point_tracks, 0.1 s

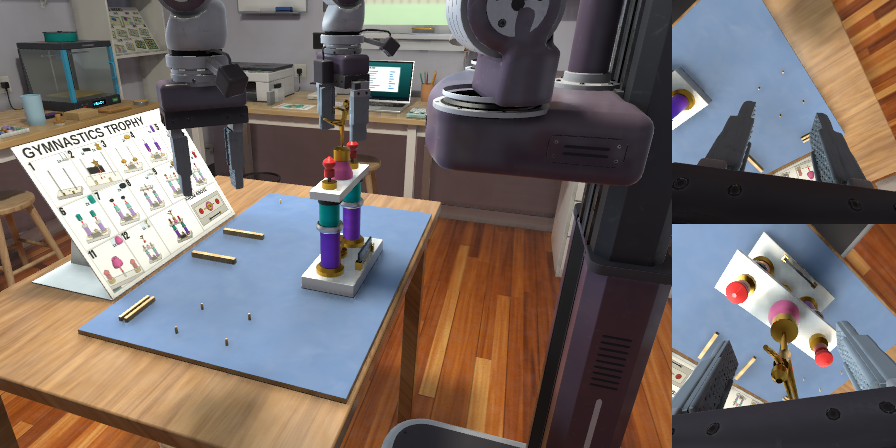R 10 -168 846, 0 91 40, 51 35 -79, 94. L -157 -55 612, 0 92 40, -90 17 -39, 53. Base. Camera 471, 0 -92 -40
0: (341.1, 54.0, 0.797)
1: (324.7, 120.7, 0.891)
2: (358.6, 133.2, 0.801)
10: (199.6, 81.4, 0.563)
11: (180.9, 183.8, 0.597)
12: (238.8, 175.8, 0.626)
base: (0.000, 0.000, 0.000)

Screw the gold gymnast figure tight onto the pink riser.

0: (340.7, 53.9, 0.797)
1: (329.9, 122.6, 0.874)
2: (351.9, 130.7, 0.816)
10: (199.8, 81.4, 0.564)
11: (180.9, 183.7, 0.597)
12: (238.8, 175.8, 0.626)
